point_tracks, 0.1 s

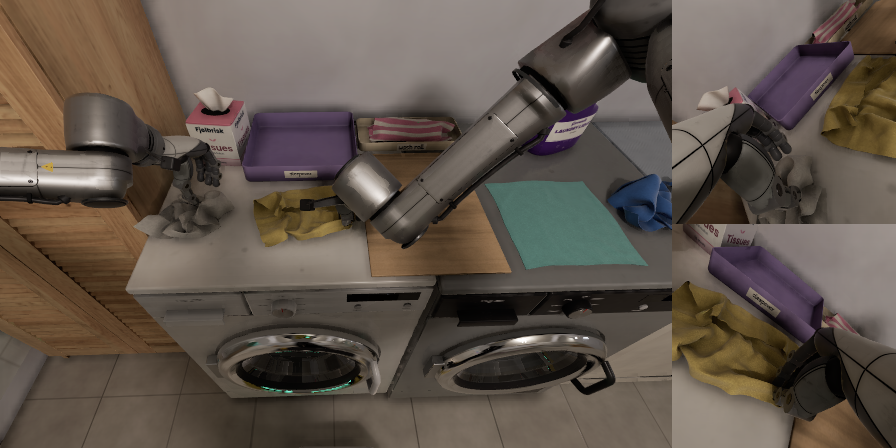R 22 -9 689, 0 63 77, -3 -77 63, 0, tips 18 47 132, 25 60 135, 6 59 134, -11 57 131. L -266 -70 654, 0 65 76, -30 72 -62, 43, tips 14 -21 134, 25 -80 135, 7 -80 135, -11 -81 132. Base. Head 0 49. Camera 547, 0 -66 -75
0: (346.6, 176.6, 0.596)
1: (345.5, 222.4, 0.683)
2: (345.0, 215.1, 0.696)
3: (0.018, 0.047, 0.132)
4: (0.025, 0.060, 0.135)
5: (0.006, 0.059, 0.134)
6: (-0.011, 0.057, 0.131)
10: (181.5, 137.6, 0.563)
11: (194.0, 198.9, 0.634)
12: (211.1, 178.4, 0.673)
13: (0.014, -0.021, 0.134)
14: (0.025, -0.080, 0.135)
15: (0.007, -0.080, 0.135)
16: (-0.011, -0.081, 0.132)
base: (0.000, 0.000, 0.000)
head: (0.000, 0.851)

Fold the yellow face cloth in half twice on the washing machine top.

0: (348.6, 176.6, 0.597)
1: (347.0, 222.3, 0.684)
2: (346.4, 215.1, 0.696)
3: (0.019, 0.059, 0.127)
4: (0.023, 0.051, 0.132)
5: (0.006, 0.056, 0.133)
10: (181.9, 137.7, 0.564)
11: (194.3, 199.0, 0.635)
12: (211.5, 178.4, 0.674)
13: (0.013, -0.021, 0.134)
